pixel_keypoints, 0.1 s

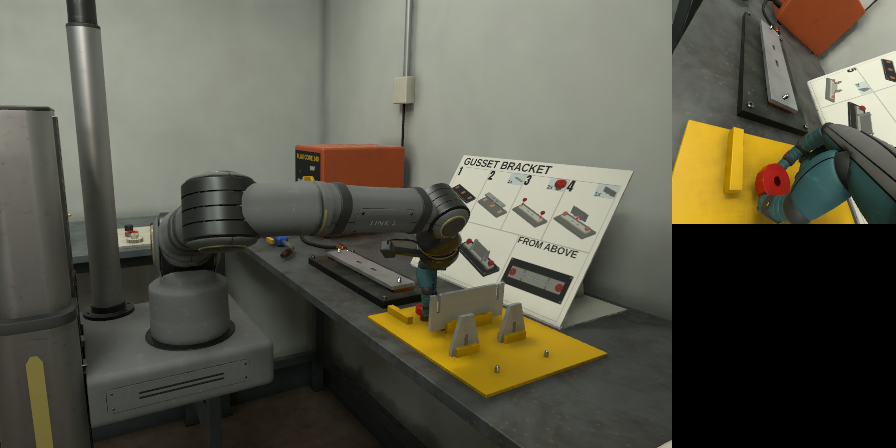R 156 143 839, -1 98 21, 18 -20 96, 17, tips 12 19 104, 14 59 105, 5 37 58. Base. Camera 336, 1 -98 -21

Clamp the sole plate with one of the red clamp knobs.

R592521500588624509588617492t502516496i501484496m500500498 B500500500
